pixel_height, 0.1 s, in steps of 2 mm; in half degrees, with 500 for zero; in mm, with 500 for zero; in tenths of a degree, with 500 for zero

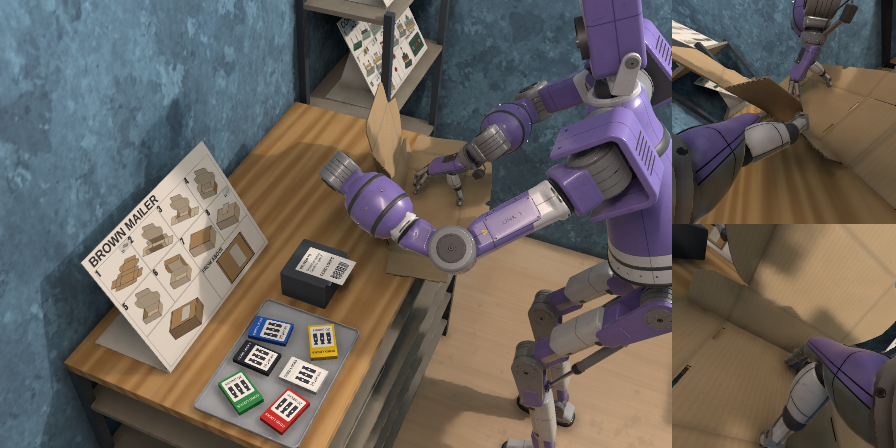R 261 1232 1426, -2 100 1, -91 -2 41, 96, tips 16 -8 122, 21 106 124, 4 106 125, -13 107 122. L 60 1159 1285, 1 100 0, -36 0 -93, 58, tips 75 -76 82, 26 -144 97, 4 -153 102, -18 -145 97. Base. Camera 2067, 0 68 73, 100 0 0

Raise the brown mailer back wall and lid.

R439199411498500494488t499500500i500500500m501487503 L355213449500492501514t506515504i501499499m500500499 B500500500
